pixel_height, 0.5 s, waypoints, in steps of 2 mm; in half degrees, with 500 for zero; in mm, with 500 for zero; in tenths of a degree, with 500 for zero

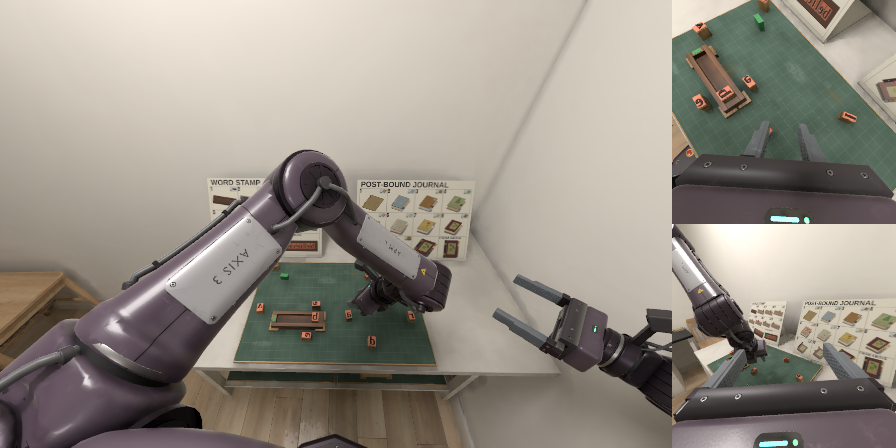R 346 399 238, -67 8 74, 75 5 66, 110. L 57 590 352, -40 84 37, 68 0 74, 40. Base. Camera 1474, 0 66 76, 100 0 0

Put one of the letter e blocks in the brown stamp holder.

R511296538500500500500 L398285440505566502500 B500500500
